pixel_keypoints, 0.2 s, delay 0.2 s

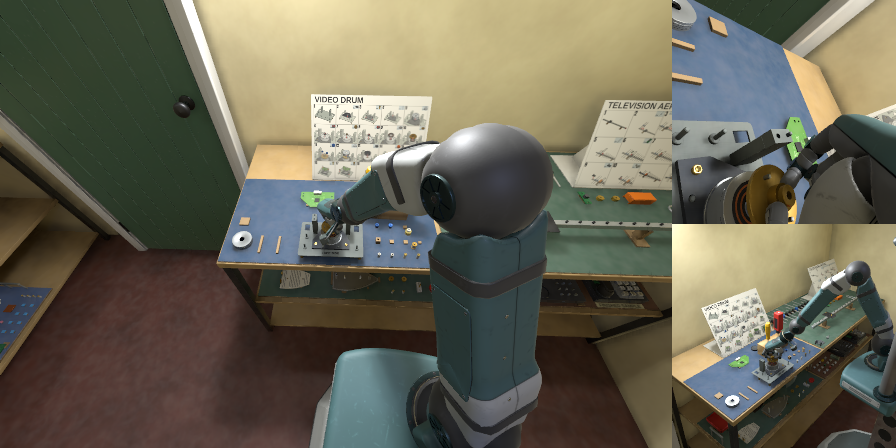R -12 5 806, 11 53 84, -55 -68 49, 7, tips 18 31 106, 18 61 108, 6 45 63. Base. Head 10 53. Camera 729, 0 -60 -80

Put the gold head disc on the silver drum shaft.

R492466511496507509494501504t500505498i502491495m500500500 E499500
